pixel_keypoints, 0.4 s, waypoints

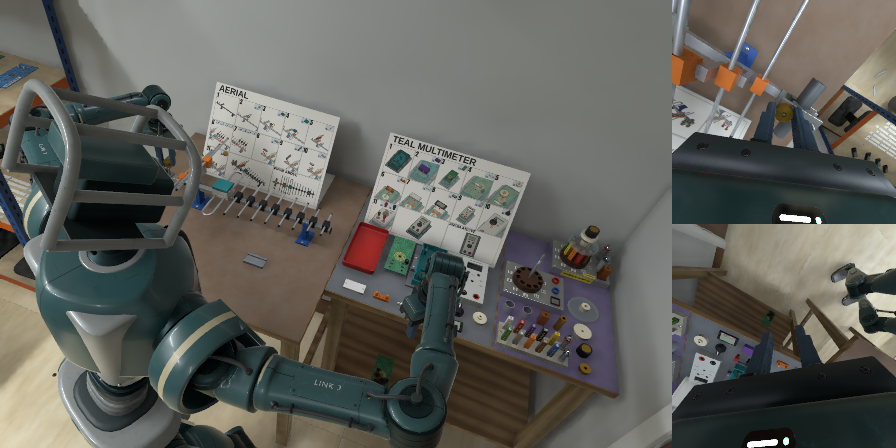R 182 232 1034, -11 70 71, -91 22 -36, 32. L -506 -189 1413, -11 70 70, -99 -7 -9, 23. Base. Camera 1056, 11 -70 -71

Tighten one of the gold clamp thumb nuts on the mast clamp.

R595608500 L326354501327402504337406497 B500500500
